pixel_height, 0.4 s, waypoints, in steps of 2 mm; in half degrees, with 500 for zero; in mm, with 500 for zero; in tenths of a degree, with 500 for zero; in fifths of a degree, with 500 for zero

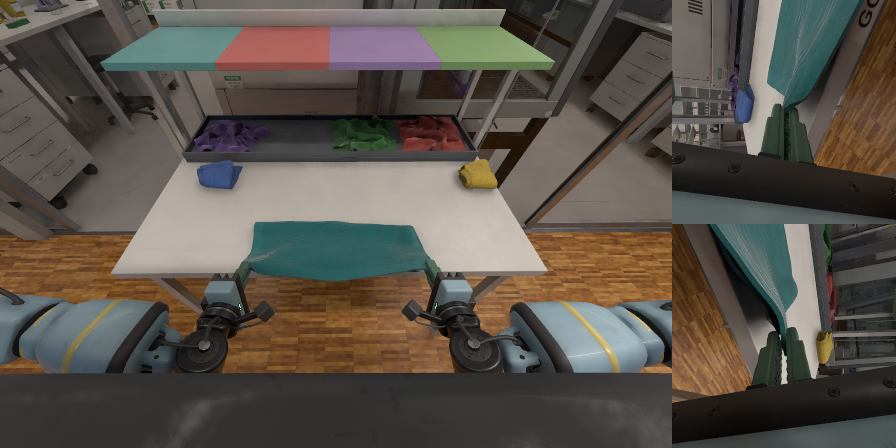R 214 489 262, 0 34 94, 0 -94 34, 7. L -206 491 260, 0 34 94, 1 94 -34, 3. Base. Head 0 52. Camera 1337, 0 78 62, 100 0 0

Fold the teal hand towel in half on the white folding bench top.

R430261430500500500501 L243262430500500500498 B500500500 E500500
